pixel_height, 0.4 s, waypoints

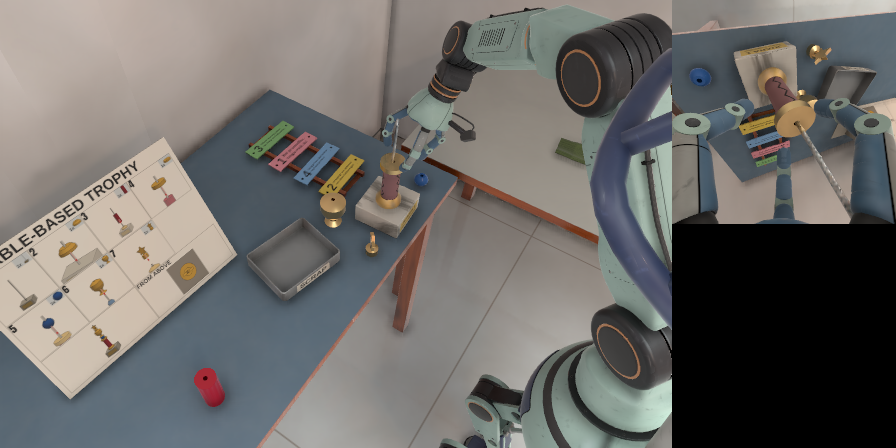R 145 789 791, -37 92 -13, -86 -39 -32, 72, tips 0 -44 147, 38 22 146, -38 22 147. Base. Camera 976, 0 79 61, 100 0 0

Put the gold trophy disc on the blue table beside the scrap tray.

R400160166500500500475t500512500i489494500m511494500 B500500500
